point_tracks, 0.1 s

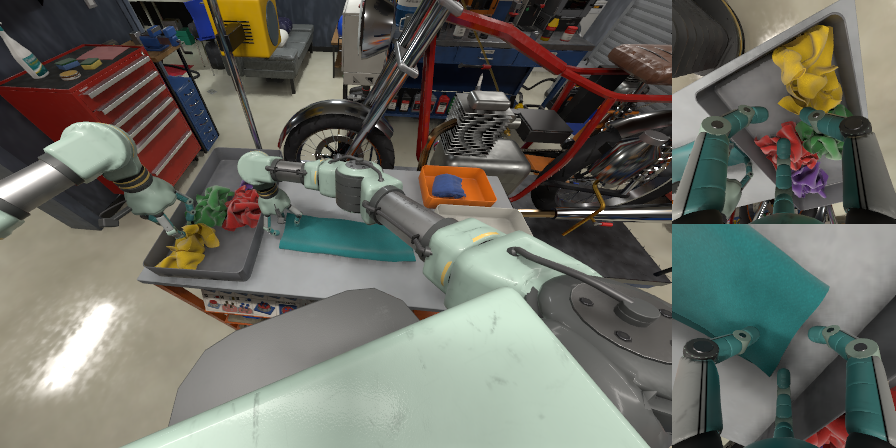R -173 -3 756, 12 59 80, -99 0 15, 64, tips 0 -40 147, 34 19 147, -35 20 146. L -412 2 587, 0 58 81, -100 0 0, 42, tips 0 29 147, 25 -14 147, -25 -15 147. Base. Head -20 54. Camera 1529, 0 -58 -81
0: (271.6, 197.9, 0.661)
1: (295.8, 222.2, 0.750)
2: (272.1, 222.2, 0.763)
3: (0.000, -0.040, 0.147)
4: (0.034, 0.019, 0.147)
5: (-0.035, 0.020, 0.146)
10: (146.7, 192.0, 0.490)
11: (166.1, 223.7, 0.587)
12: (189.7, 223.8, 0.587)
13: (0.000, 0.029, 0.147)
14: (0.025, -0.014, 0.147)
15: (-0.025, -0.015, 0.147)
base: (0.000, 0.000, 0.000)
head: (-0.349, 0.943)

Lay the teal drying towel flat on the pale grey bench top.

0: (272.5, 202.0, 0.674)
1: (296.2, 225.2, 0.764)
2: (273.0, 225.1, 0.776)
4: (0.035, 0.020, 0.147)
5: (-0.035, 0.020, 0.147)
10: (146.7, 192.0, 0.490)
11: (166.1, 223.7, 0.587)
12: (189.6, 223.8, 0.587)
14: (0.026, -0.014, 0.147)
base: (0.000, 0.000, 0.001)
